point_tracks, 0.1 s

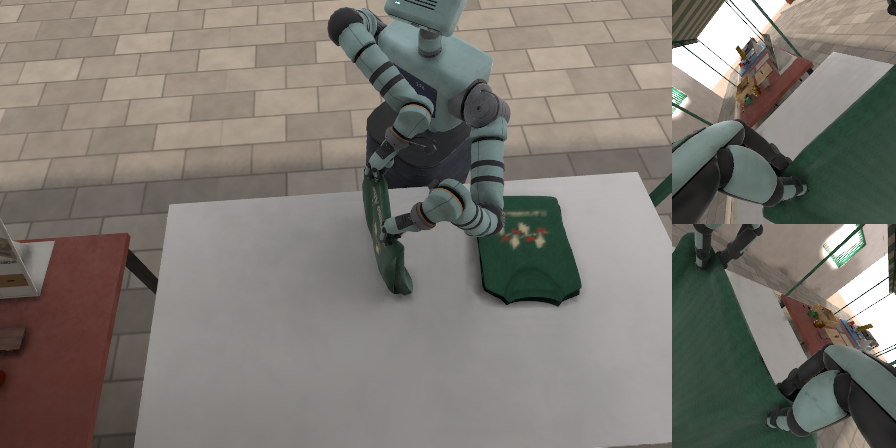R 110 -122 1206, -4 51 86, -84 46 -31, 3, tips 8 27 105, 18 41 105, 1 44 106. L 137 36 1115, -4 50 87, 99 -10 10, 2, tips 16 -29 106, 17 -45 106, 3 -44 105. Base. Camera 1284, -4 -50 -87
0: (382.3, 148.1, 1.102)
1: (379.9, 175.5, 1.209)
2: (372.9, 179.1, 1.202)
3: (0.008, 0.027, 0.105)
4: (0.018, 0.041, 0.105)
5: (0.001, 0.044, 0.106)
10: (398.4, 212.4, 1.011)
11: (395.1, 237.2, 1.116)
12: (386.3, 238.1, 1.114)
13: (0.016, -0.029, 0.106)
14: (0.017, -0.045, 0.106)
15: (0.003, -0.044, 0.105)
base: (0.000, 0.000, 0.000)

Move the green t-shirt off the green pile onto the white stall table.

0: (369.2, 155.8, 1.122)
1: (369.0, 182.1, 1.229)
2: (362.8, 185.1, 1.224)
3: (0.016, 0.057, 0.093)
4: (0.015, 0.024, 0.097)
5: (0.004, 0.033, 0.100)
10: (381.6, 219.4, 1.031)
11: (380.7, 243.1, 1.135)
12: (372.8, 243.9, 1.134)
13: (0.016, -0.058, 0.093)
14: (0.016, -0.025, 0.097)
15: (0.004, -0.036, 0.101)
